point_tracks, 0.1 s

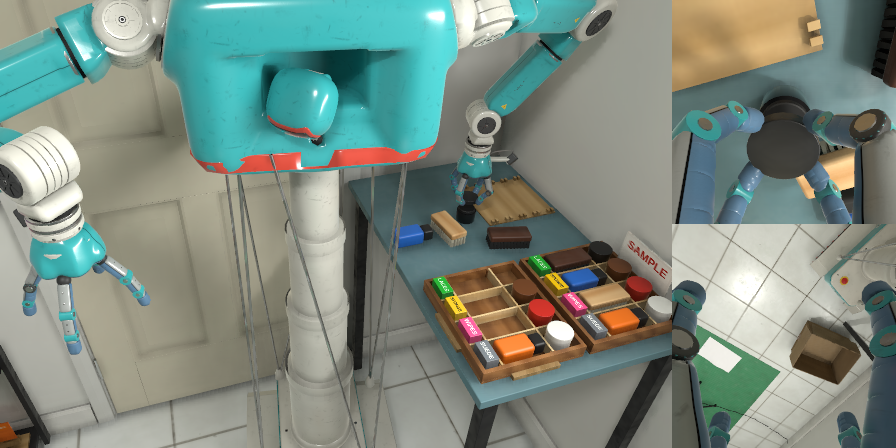R -330 105 745, 0 79 61, 99 -8 10, 126, tips 0 -73 123, 72 0 123, 0 72 123, -72 0 123. L 330 -69 1395, 0 79 61, 73 42 -54, 43, tips 0 27 122, 28 0 122, 0 -30 122, -29 0 122. Base. Camera 864, 0 -79 -61
0: (59.4, 231.4, 0.672)
1: (28.6, 307.1, 0.738)
2: (142.8, 297.2, 0.753)
3: (0.000, -0.073, 0.123)
4: (0.072, 0.000, 0.123)
5: (0.000, 0.072, 0.123)
6: (-0.072, 0.000, 0.123)
10: (475.6, 153.4, 1.321)
11: (479.1, 200.3, 1.378)
12: (457.2, 190.3, 1.412)
13: (0.000, 0.027, 0.122)
14: (0.028, 0.000, 0.122)
15: (0.000, -0.030, 0.122)
16: (-0.029, 0.000, 0.122)
base: (0.000, 0.000, 0.000)

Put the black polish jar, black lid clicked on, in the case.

0: (59.4, 231.3, 0.672)
1: (28.6, 307.1, 0.738)
2: (142.8, 297.1, 0.753)
10: (475.7, 156.0, 1.324)
11: (476.6, 201.6, 1.385)
12: (459.8, 193.8, 1.411)
13: (0.000, 0.011, 0.116)
14: (0.005, 0.000, 0.112)
15: (0.000, -0.005, 0.112)
16: (-0.006, 0.000, 0.112)
